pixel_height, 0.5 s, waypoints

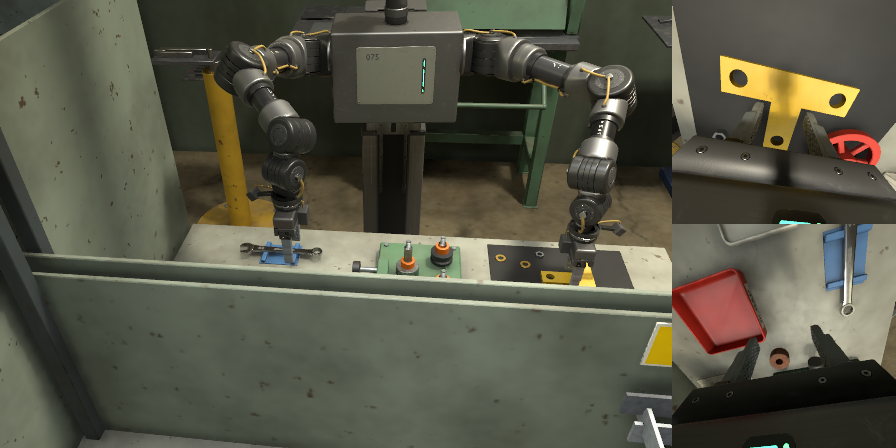R -139 870 1076, 0 100 0, 14 0 99, 72. L 540 994 1085, 0 100 0, -14 0 -99, 56. Camera 1019, -2 60 80, 100 4 0

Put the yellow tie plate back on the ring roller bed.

R291246149501500500500 L570277016499499500500
